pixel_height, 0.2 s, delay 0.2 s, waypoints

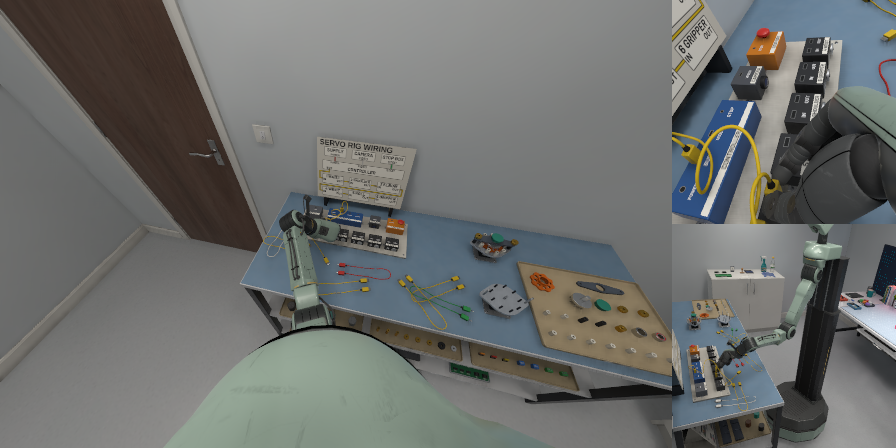R -29 767 638, -1 73 69, 93 25 -26, 1, tips 20 42 149, 22 71 150, 8 54 76, -14 51 68. Base. Head -8 50. Camera 854, 0 76 65, 100 0 0

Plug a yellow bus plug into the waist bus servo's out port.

R329225080502498504499t504520493i503481493m500499500r500499501 B500500500 E501500
